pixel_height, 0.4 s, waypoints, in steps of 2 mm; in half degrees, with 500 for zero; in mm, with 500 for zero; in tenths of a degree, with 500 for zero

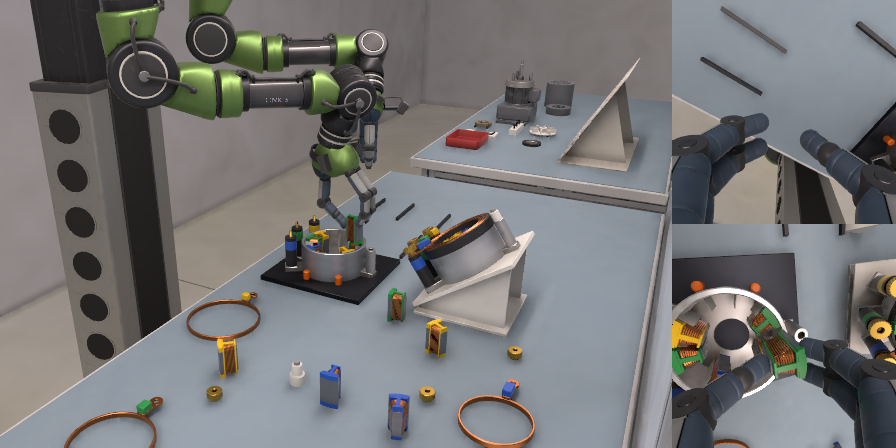R 30 446 1099, 28 95 -15, 83 -32 -45, 22, tips 0 -19 144, 12 20 146, -12 20 146. L 73 414 1381, 0 100 0, -2 0 -100, 26, tips 0 22 146, 12 -21 147, -12 -21 147. Base. Camera 1365, 0 38 92, 100 0 0

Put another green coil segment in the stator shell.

R350224454500500500485t500518493i500486495m500485495 L368157476500500500499t500500500i500500500m500500501 B500500500
